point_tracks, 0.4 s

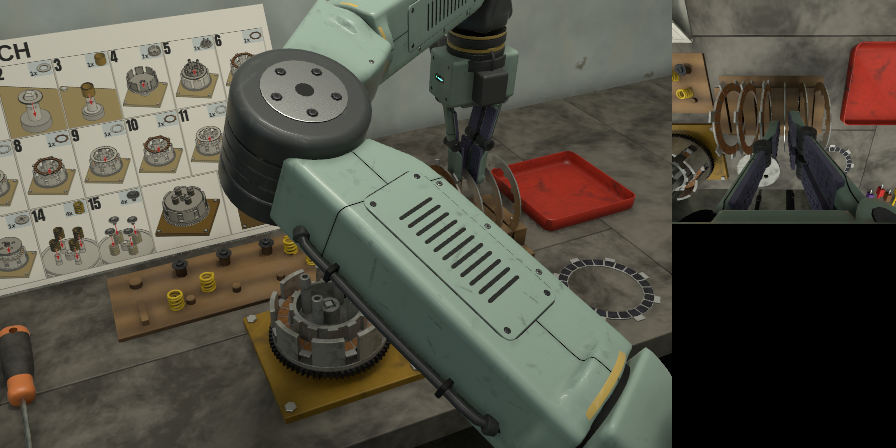R 157 -72 834, 2 82 57, 93 -22 29, 10. Base. Camera 538, -3 -82 -57
0: (471.7, 71.8, 0.766)
1: (451.7, 167.0, 0.830)
2: (473.3, 162.0, 0.839)
base: (0.000, 0.000, 0.000)

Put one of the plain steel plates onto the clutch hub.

0: (471.6, 71.8, 0.766)
1: (455.4, 166.1, 0.832)
2: (469.6, 162.8, 0.837)
